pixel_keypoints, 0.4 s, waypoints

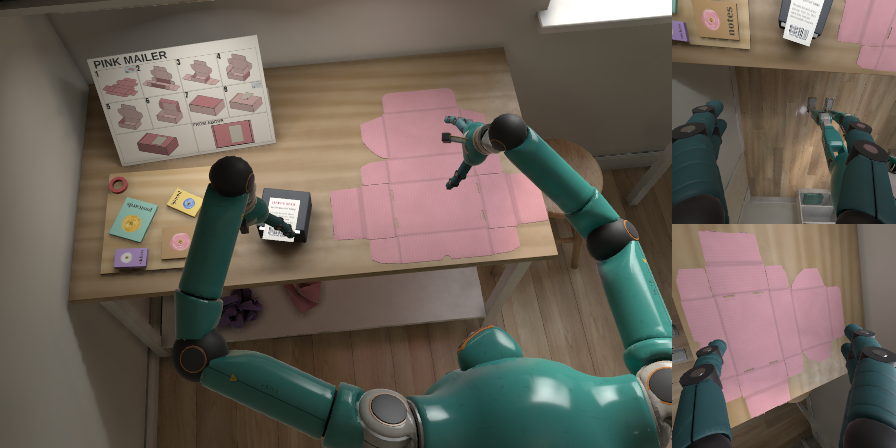R 262 -162 1447, -28 5 96, 6 -100 7, 126, tips 0 -75 146, 12 74 147, -12 74 147. L -166 25 1278, 3 44 90, 100 -10 2, 126, tips 0 75 145, 12 -74 147, -12 -74 147. Base. Camera 2286, -3 -44 -90

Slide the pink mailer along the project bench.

R657383559614412556655346552t500500500i500500500m500500500 L407476499452512499380523499
